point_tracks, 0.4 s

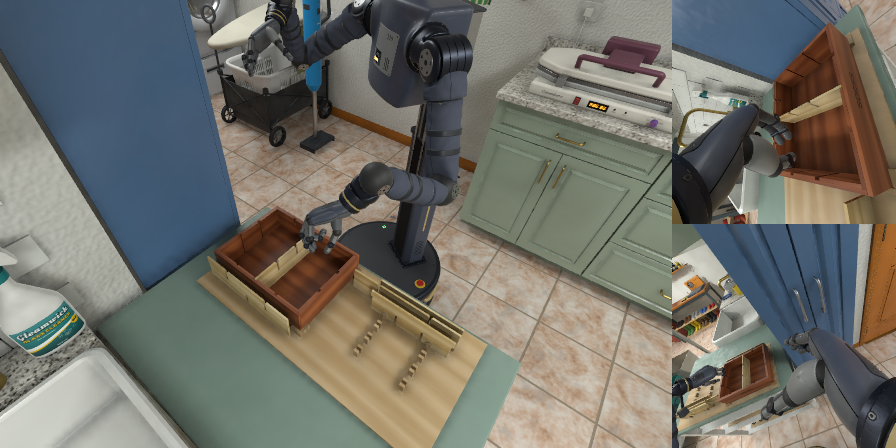R -187 -459 1033, 35 92 -16, -93 33 -16, 96, tips 15 -12 123, 21 106 124, 4 106 125, -13 107 122, -28 104 102. L -38 57 885, -13 92 37, 97 19 -12, 20, tips 15 -30 124, 24 -64 126, 6 -64 125, -10 -40 66, -21 -39 60. Base. Camera 809, 1 -71 -70
0: (255.7, 25.8, 1.053)
1: (288.5, 55.9, 1.042)
2: (249.2, 66.4, 1.024)
3: (0.015, -0.012, 0.123)
4: (0.021, 0.106, 0.124)
5: (0.004, 0.106, 0.125)
6: (-0.013, 0.107, 0.122)
7: (-0.028, 0.104, 0.102)
10: (325.2, 199.7, 0.841)
11: (327.1, 248.0, 0.883)
12: (311.4, 244.8, 0.887)
13: (0.015, -0.030, 0.124)
14: (0.024, -0.064, 0.126)
15: (0.006, -0.064, 0.125)
16: (-0.010, -0.040, 0.066)
17: (-0.021, -0.039, 0.060)
base: (0.000, 0.000, 0.000)

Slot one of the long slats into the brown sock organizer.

0: (255.8, 25.8, 1.053)
1: (288.6, 55.9, 1.042)
2: (249.3, 66.4, 1.024)
10: (337.1, 203.4, 0.831)
11: (345.3, 250.7, 0.876)
12: (328.9, 251.4, 0.873)
16: (-0.010, -0.040, 0.067)
